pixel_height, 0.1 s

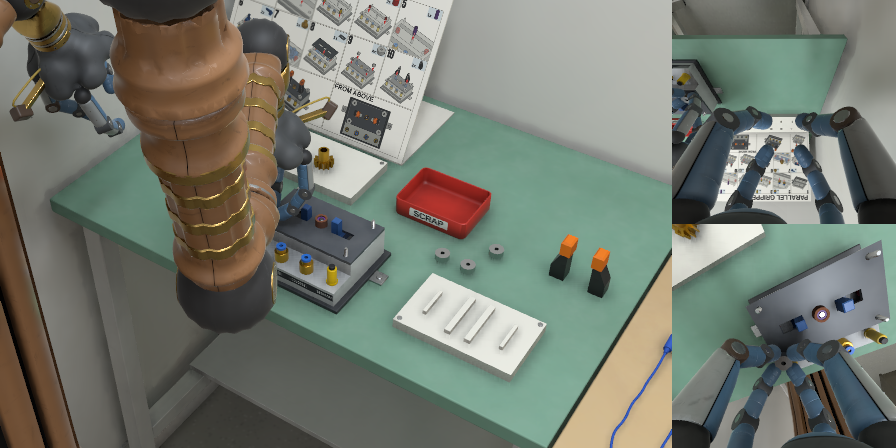R -98 1016 1195, 1 100 0, -23 0 -97, 18, tips 0 -20 178, 19 0 177, 0 18 178, -19 0 178. L -333 881 1280, 26 88 39, -94 33 -12, 50, tips 0 35 179, 35 0 179, 0 -35 179, -34 0 179. Base. Camera 1102, 0 66 75, 100 0 0

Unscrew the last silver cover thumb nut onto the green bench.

R269205090500500500485t500506497i492498496m497491495r510501495 L111102221500500500499t500500499i500500500m500500500r500500500 B500500500
